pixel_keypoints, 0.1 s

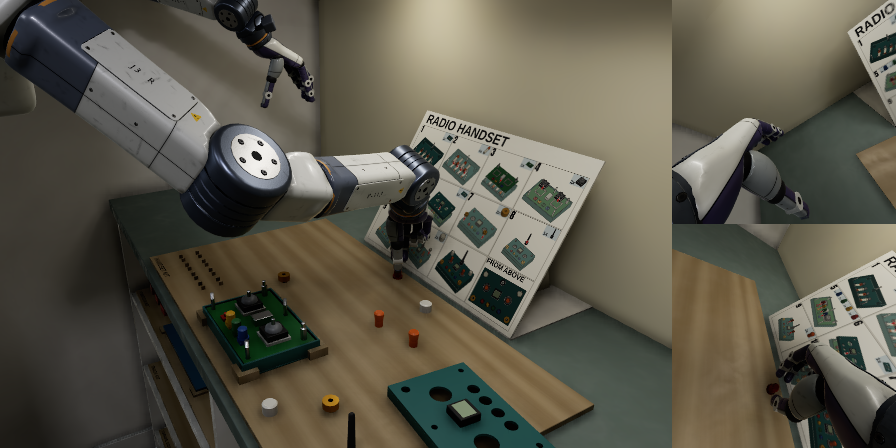R 114 64 1021, 1 92 39, 17 -39 90, 25, tips 15 27 124, 24 67 126, 6 67 125, -10 40 66, -22 40 59. L -107 -279 1263, 0 92 40, -82 23 -52, 96, tips 15 12 123, 21 -106 124, 4 -106 125, -13 -106 122, -28 -104 102. Base. Camera 509, 0 -92 -39

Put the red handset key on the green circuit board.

R563471507559572505561552509t500500500i500500500r500500500l500500500 L449230500t500500500i500500500 B500500500
